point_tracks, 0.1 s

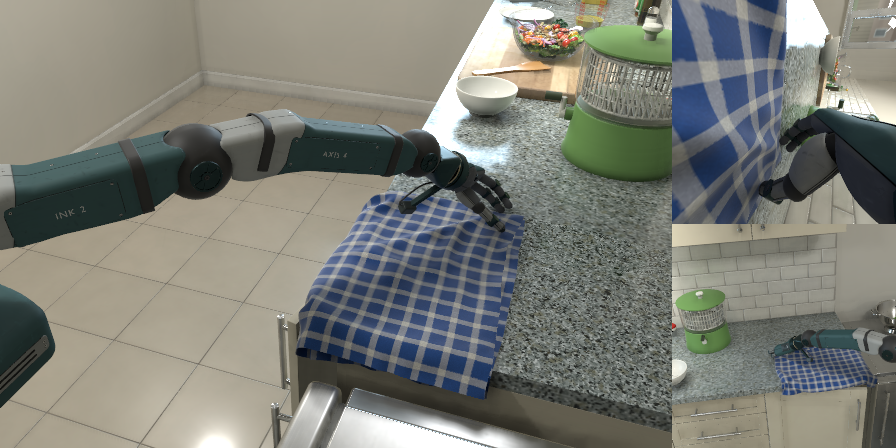R 295 -16 1115, 71 69 17, 28 -49 82, 57, tips 15 11 124, 21 83 125, 4 83 125. Camera 1523, 1 -84 -55
0: (454.2, 167.0, 1.095)
1: (497.5, 224.5, 1.083)
2: (500.4, 204.0, 1.147)
3: (0.015, 0.011, 0.124)
4: (0.021, 0.083, 0.125)
5: (0.004, 0.083, 0.125)

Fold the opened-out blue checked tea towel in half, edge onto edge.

0: (455.2, 168.2, 1.094)
1: (498.6, 225.8, 1.081)
2: (501.4, 205.3, 1.146)
4: (0.022, 0.082, 0.126)
